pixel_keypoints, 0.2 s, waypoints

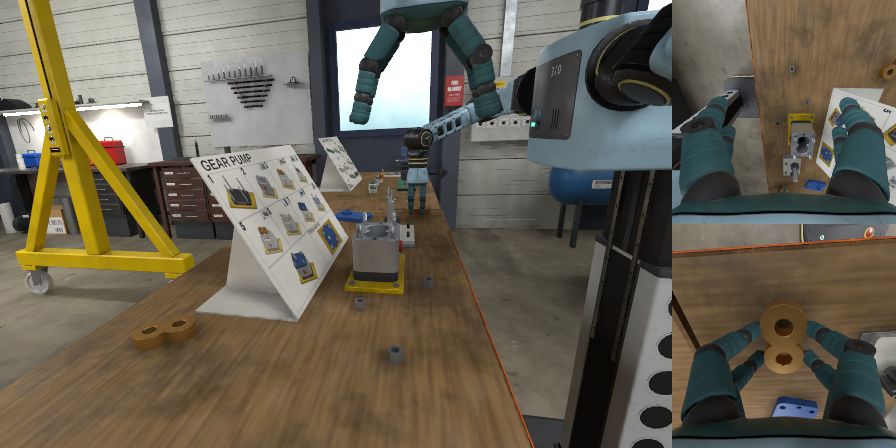R 268 -54 1081, 4 96 27, -26 28 -93, 41, tips 18 -28 130, 19 28 131, -19 28 131, -19 -29 131. L 91 -125 351, 5 96 27, -97 -1 23, 112, tips 19 66 131, 19 -66 131, -19 -66 131, -19 66 131. Base. Camera 294, -5 -96 -27

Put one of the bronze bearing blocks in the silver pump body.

R580419499579470493579475505t500521493i500469487m500469487r500533487 L586139499525332498647321501t500500500i500500501m500499500 B500500500
